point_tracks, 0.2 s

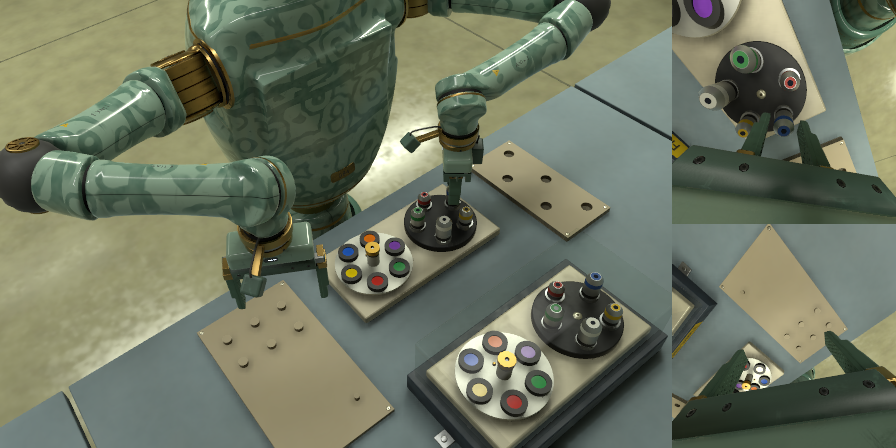R -77 99 893, 8 67 74, -99 14 -1, 108. L 220 -65 1167, 9 66 75, 9 -75 65, 39. Camera 1764, -8 -67 -74
0: (267.4, 238.0, 0.804)
1: (325.3, 286.2, 0.894)
2: (236.8, 298.5, 0.893)
10: (456.4, 139.4, 1.077)
11: (452.1, 177.1, 1.186)
12: (453.1, 199.7, 1.147)

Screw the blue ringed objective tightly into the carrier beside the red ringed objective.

0: (267.4, 237.9, 0.805)
1: (325.3, 286.2, 0.894)
2: (236.7, 298.4, 0.893)
10: (456.6, 139.3, 1.077)
11: (452.3, 178.1, 1.183)
12: (453.2, 198.4, 1.149)
